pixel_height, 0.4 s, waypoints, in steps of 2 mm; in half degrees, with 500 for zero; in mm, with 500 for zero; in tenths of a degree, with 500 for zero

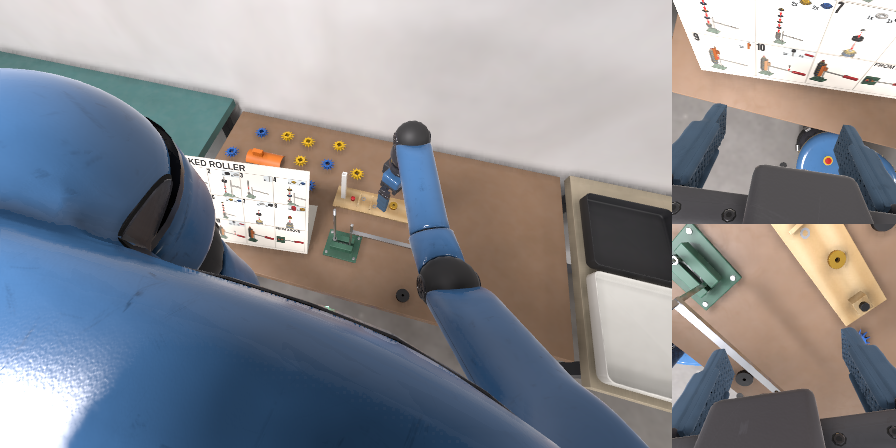R 164 707 451, 0 100 0, 70 0 71, 94. L -366 692 334, 8 91 41, 98 0 -19, 94. Base. Camera 1721, 0 89 45, 100 0 0

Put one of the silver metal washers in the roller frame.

R388200489500446500500
